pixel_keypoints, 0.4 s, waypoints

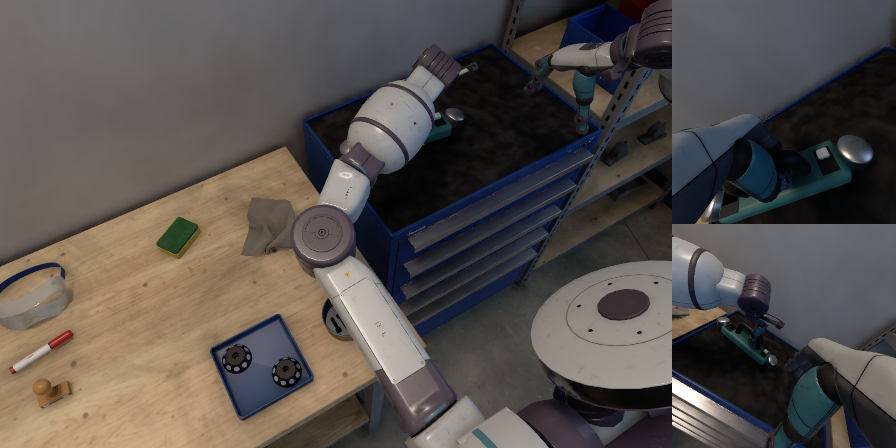R 454 -244 1011, 3 57 82, -49 -70 51, 119, tips 21 -13 152, 30 130 154, 6 130 155. L 203 -262 1274, 14 63 76, 48 63 -61, 0, tips 21 -51 151, 31 -63 154, 7 -59 152. Camera 1032, -3 -57 -82

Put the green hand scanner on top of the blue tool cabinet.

R740248500 L576289501579351501575345501t500505500i501496500m500494501
